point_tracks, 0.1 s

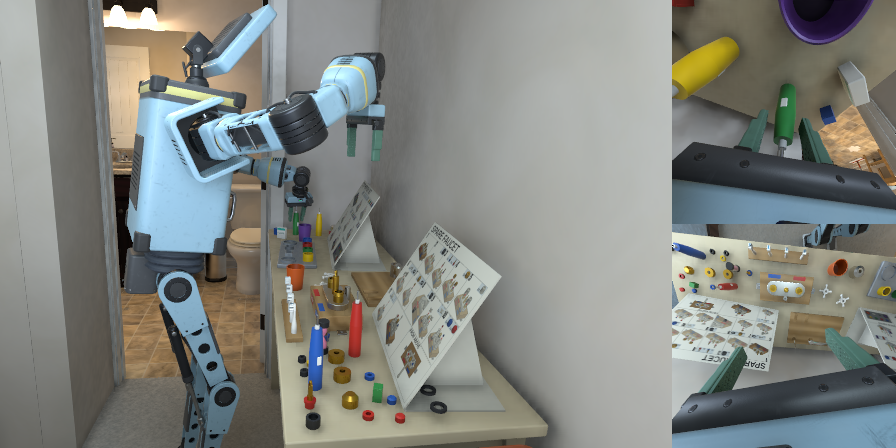R 68 -177 1173, -4 97 22, -46 -22 86, 110. L -178 -26 2074, -17 84 51, -92 5 -38, 44. Base. Camera 1317, 4 -97 -22
0: (364.6, 104.0, 1.147)
1: (375.6, 155.4, 1.117)
2: (349.4, 150.8, 1.229)
10: (298.5, 193.6, 2.012)
11: (288.1, 217.4, 2.062)
12: (301.8, 216.8, 2.086)
base: (0.000, 0.000, 0.000)

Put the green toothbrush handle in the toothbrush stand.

0: (364.5, 103.9, 1.146)
1: (375.5, 155.3, 1.117)
2: (349.2, 150.8, 1.229)
10: (298.5, 193.6, 2.012)
11: (292.4, 217.2, 2.069)
12: (297.6, 217.0, 2.078)
